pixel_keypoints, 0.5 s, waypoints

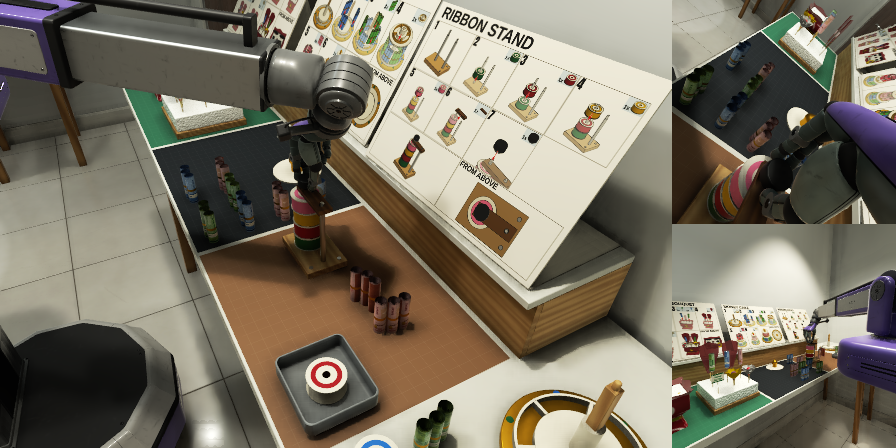R -50 -80 853, 0 79 61, -45 -55 71, 28, tips 15 25 122, 24 68 124, 6 68 123, -9 31 79, -18 32 70. Base. Camera 616, 0 -79 -61

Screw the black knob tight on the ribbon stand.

R467334500473435508467424492t504534484i497477494m499482493r500499496l502499496 B500500500
